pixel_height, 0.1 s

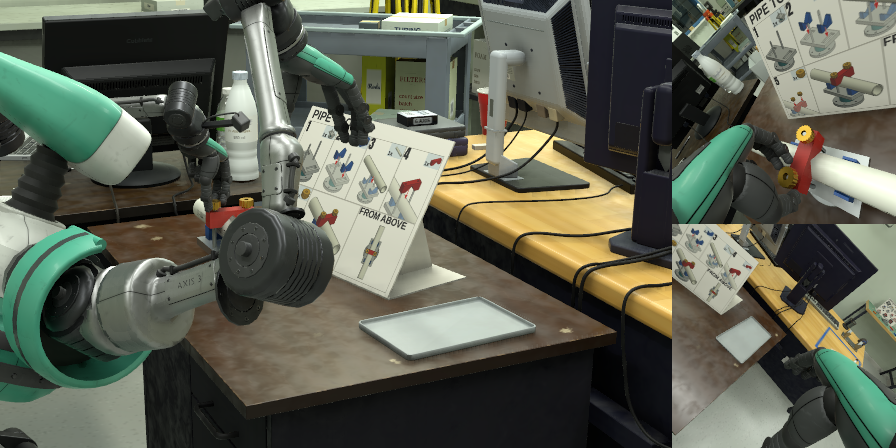R -27 315 1403, 0 100 0, 77 0 64, 96, tips 15 -12 123, 21 106 124, 4 106 125, -13 107 122, -28 104 102. L -220 551 1959, -1 100 0, -26 0 -96, 32, tips 15 -23 124, 24 -69 125, 6 -71 125, -10 -41 59, -22 -41 54. Base. Camera 700, 0 29 96, 100 0 0

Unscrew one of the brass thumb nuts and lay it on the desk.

R313140385 L212200148499560499501t500500500i500499501m500500500r500500505l501502503 B500500500
